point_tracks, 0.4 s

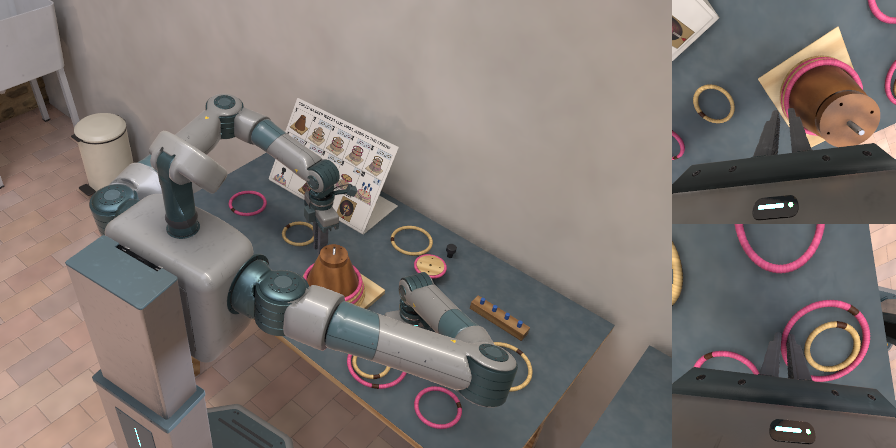R 182 347 1717, -4 74 67, -96 14 -22, 12. L -46 68 1852, -4 74 67, 43 62 -66, 17. Base. Camera 1410, 4 -74 -67
0: (409.1, 325.2, 1.637)
1: (409.5, 353.1, 1.721)
2: (398.2, 355.4, 1.714)
10: (320.1, 215.2, 1.772)
11: (321.7, 250.9, 1.840)
12: (316.4, 242.7, 1.864)
base: (0.000, 0.000, 0.000)

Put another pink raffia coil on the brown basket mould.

0: (408.9, 324.7, 1.636)
1: (407.4, 353.1, 1.718)
2: (400.3, 354.5, 1.713)
10: (292.9, 201.8, 1.808)
11: (295.0, 237.8, 1.874)
12: (290.9, 228.8, 1.902)
